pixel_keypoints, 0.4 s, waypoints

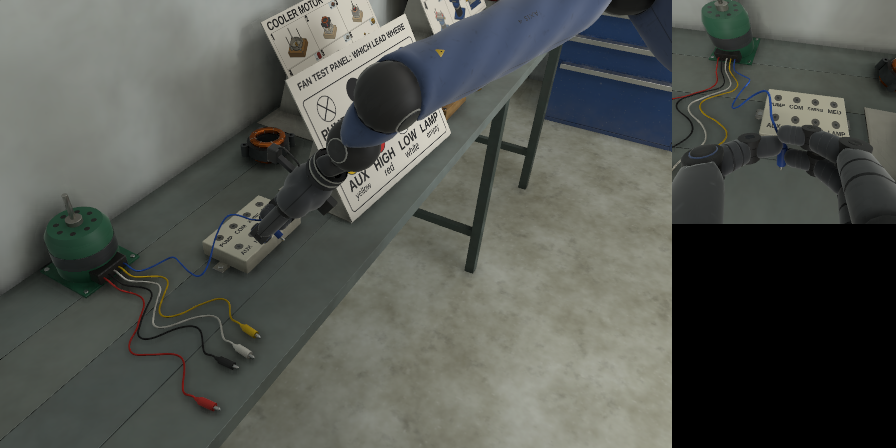R -116 0 997, -54 42 73, 47 -57 67, 0, tips 0 -14 159, 15 2 159, -15 11 161. Base. Camera 725, -1 -77 -63

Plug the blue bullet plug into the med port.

R481452549431477537438467539t500512492i500493495m500489494 B500500500
